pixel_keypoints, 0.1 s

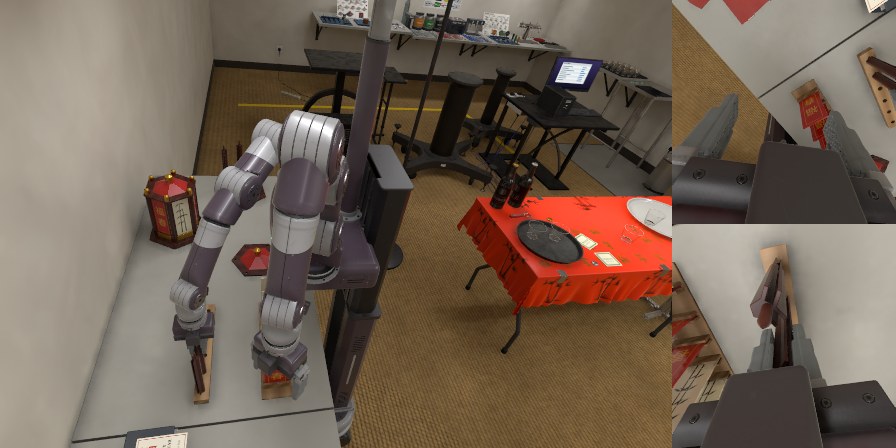R -372 334 1023, -13 76 63, -98 2 -21, 20. L -118 312 777, -13 77 63, -81 -44 38, 94. Base. Camera 1105, 13 -76 -63

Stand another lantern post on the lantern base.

R358639495366679494358680498 L444675500 B500500500
